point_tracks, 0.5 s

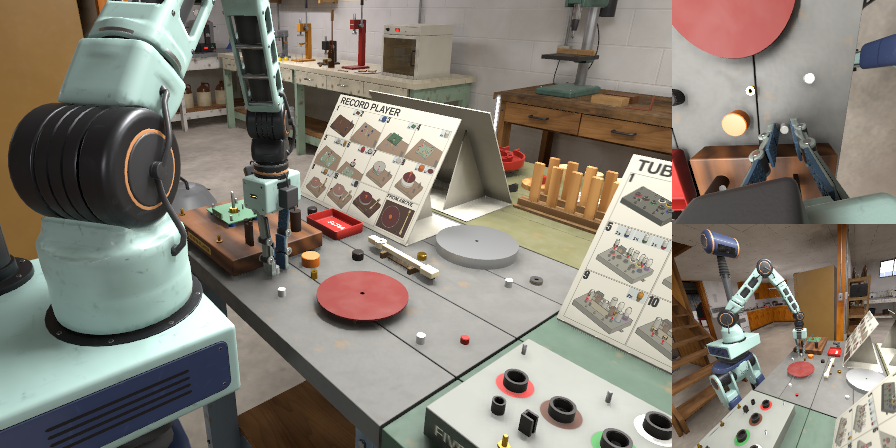R -119 75 979, 0 92 40, -61 31 -73, 23. Base. Camera 487, 0 -92 -40
0: (272.2, 204.4, 0.931)
1: (282.5, 257.0, 0.994)
2: (267.4, 265.0, 0.963)
base: (0.000, 0.000, 0.000)

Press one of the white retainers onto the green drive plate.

0: (272.1, 204.4, 0.931)
1: (278.6, 259.0, 0.986)
2: (271.5, 262.8, 0.971)
